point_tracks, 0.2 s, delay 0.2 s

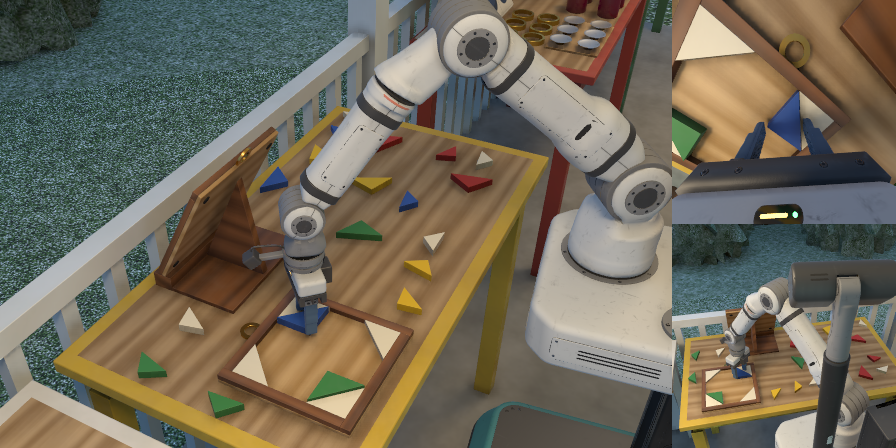R -52 161 1327, 1 80 60, -29 -57 77, 54. Base. Camera 960, -1 -80 -60
0: (303.0, 261.7, 1.255)
1: (310.8, 328.3, 1.298)
2: (300.1, 300.7, 1.355)
base: (0.000, 0.000, 0.000)

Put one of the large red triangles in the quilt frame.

0: (303.5, 253.6, 1.245)
1: (311.5, 321.0, 1.288)
2: (300.6, 293.4, 1.345)
